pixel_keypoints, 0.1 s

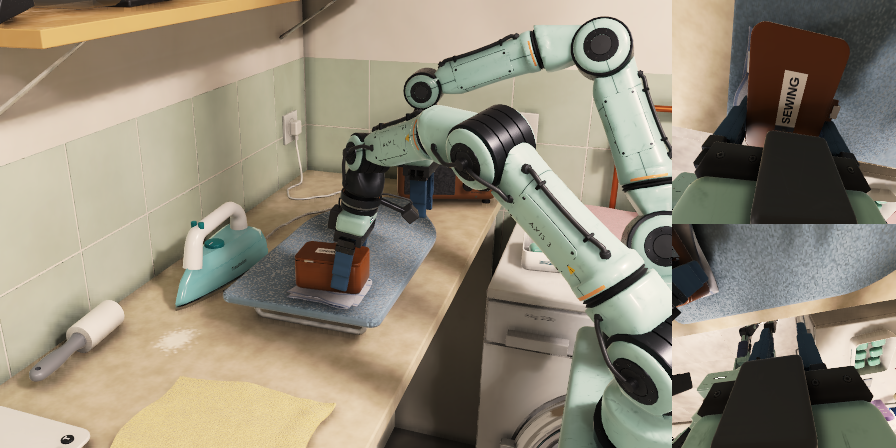R 162 -33 1365, 2 93 37, 37 -35 86, 36. L 20 84 1281, -16 90 41, 29 -36 89, 84. Camera 654, -1 -93 -37

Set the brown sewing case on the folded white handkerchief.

L523480504516557495506586511
